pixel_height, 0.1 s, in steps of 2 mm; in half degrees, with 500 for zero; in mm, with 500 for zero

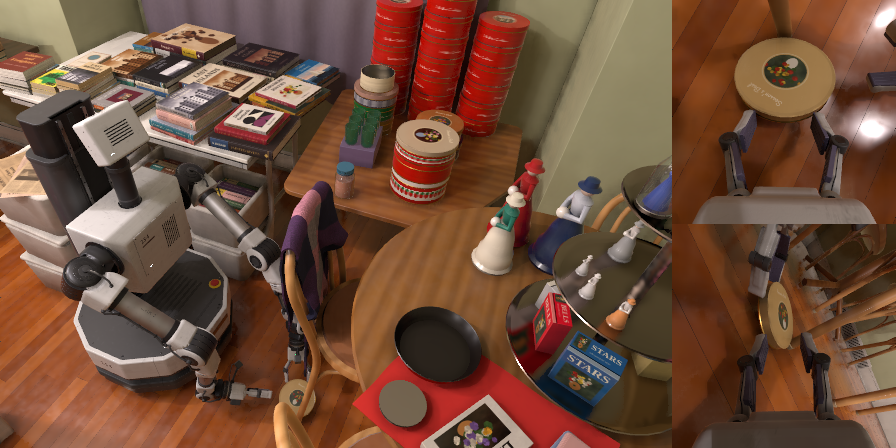R -188 1593 791, 95 29 7, 28 -81 -52, 42. L -80 1617 866, 3 83 -56, -100 0 -5, 69. Camera 1671, 3 68 73, 100 -4 0

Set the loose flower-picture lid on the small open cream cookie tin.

R266392037496502499503 L297378027499500500499
